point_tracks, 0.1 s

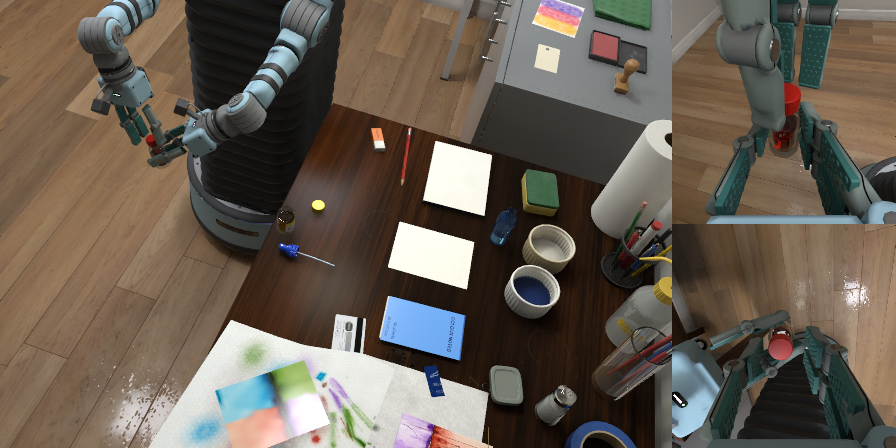R -384 -183 1270, 14 66 74, -89 -24 39, 44. L -372 -148 1306, -86 30 42, 7 -75 66, 31. Camera 1712, 11 -60 -79
0: (124.5, 85.6, 1.181)
1: (159.8, 136.7, 1.258)
2: (135.7, 130.8, 1.282)
10: (201.9, 132.1, 1.256)
11: (161.3, 144.6, 1.323)
12: (155.2, 160.8, 1.290)

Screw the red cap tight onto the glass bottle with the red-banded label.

0: (124.5, 85.4, 1.181)
1: (159.7, 136.6, 1.257)
2: (135.6, 130.8, 1.282)
10: (202.1, 132.0, 1.256)
11: (159.6, 149.3, 1.313)
12: (157.2, 155.7, 1.300)
